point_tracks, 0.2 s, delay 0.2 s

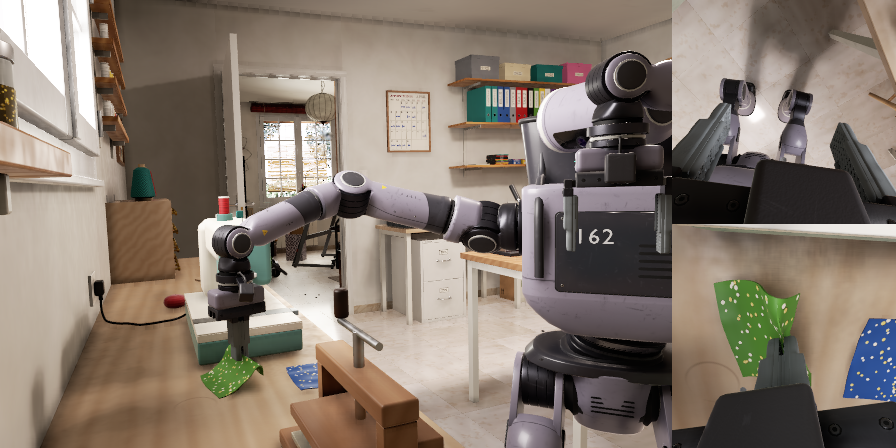R -181 240 910, 4 100 9, 83 -8 56, 3. L 367 24 637, 3 100 8, -91 0 41, 94. Camera 1120, -3 -100 -8
0: (234.9, 288.3, 0.899)
1: (232.9, 352.5, 0.903)
2: (244.3, 349.7, 0.916)
10: (615.8, 149.1, 0.627)
11: (566.5, 240.4, 0.660)
12: (666.3, 242.1, 0.613)

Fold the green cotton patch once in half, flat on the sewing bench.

0: (241.9, 264.8, 0.894)
1: (239.7, 329.5, 0.899)
2: (251.7, 326.8, 0.912)
10: (615.7, 149.3, 0.627)
11: (566.4, 240.6, 0.660)
12: (666.2, 242.3, 0.613)
